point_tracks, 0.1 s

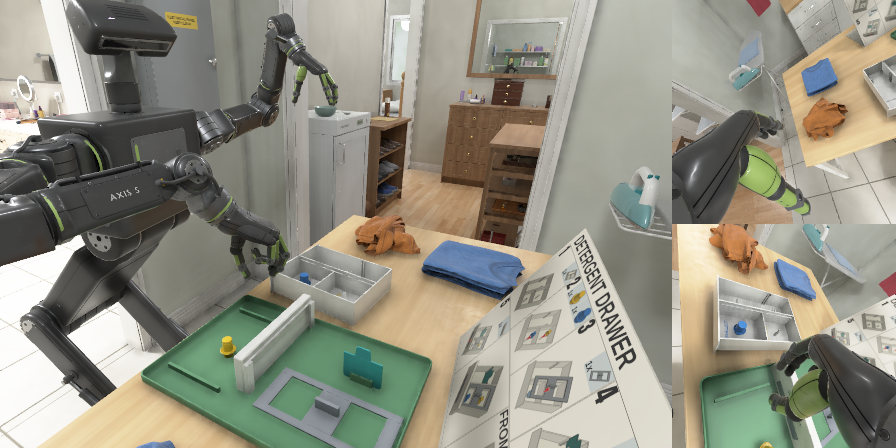R -145 87 711, -1 92 39, 94 -12 31, 32, tips 15 23 124, 24 71 125, 6 70 125, -10 40 66, -21 39 60. L -68 -368 1116, -2 92 39, -95 -14 28, 96, tips 15 12 123, 21 -106 124, 4 -106 125, -13 -107 122, -28 -104 102. Base. Camera 487, 2 -92 -39
0: (253.7, 209.9, 0.664)
1: (244.5, 271.1, 0.703)
2: (272.1, 266.7, 0.719)
3: (0.015, 0.023, 0.124)
4: (0.024, 0.071, 0.125)
5: (0.006, 0.070, 0.125)
6: (-0.010, 0.040, 0.066)
7: (-0.021, 0.039, 0.060)
10: (311.9, 55.1, 1.069)
11: (294.1, 98.4, 1.132)
12: (330.5, 100.1, 1.099)
13: (0.015, 0.012, 0.123)
14: (0.021, -0.106, 0.124)
15: (0.004, -0.106, 0.125)
16: (-0.013, -0.107, 0.122)
17: (-0.028, -0.104, 0.102)
base: (0.000, 0.000, 0.000)

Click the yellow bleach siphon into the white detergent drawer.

0: (243.2, 211.8, 0.639)
1: (234.7, 276.2, 0.675)
2: (262.3, 269.3, 0.698)
4: (0.023, 0.071, 0.125)
10: (311.9, 55.1, 1.069)
11: (294.2, 98.4, 1.132)
12: (330.6, 100.1, 1.099)
